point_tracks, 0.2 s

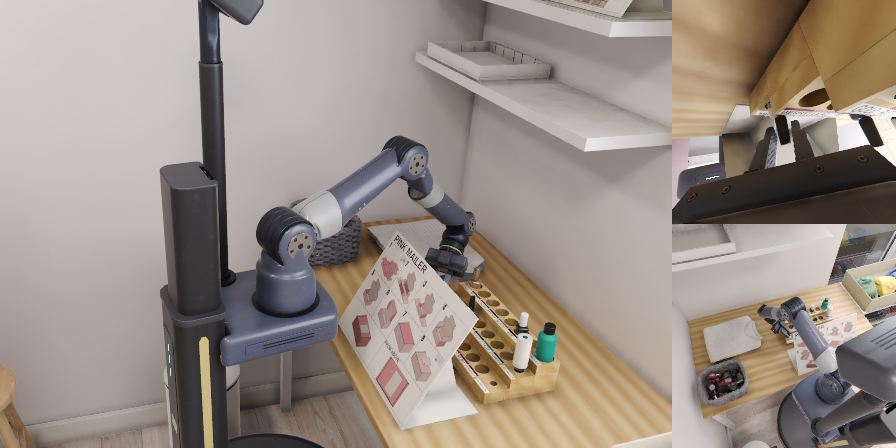R 269 190 1829, -38 86 -34, 89 25 -38, 23. Base. Camera 1034, 4 -90 -44
0: (448.0, 254.3, 1.870)
1: (426.2, 290.5, 1.837)
2: (441.1, 295.1, 1.821)
base: (0.000, 0.000, 0.000)

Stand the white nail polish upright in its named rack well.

0: (448.0, 254.4, 1.871)
1: (425.6, 290.4, 1.838)
2: (441.7, 295.3, 1.821)
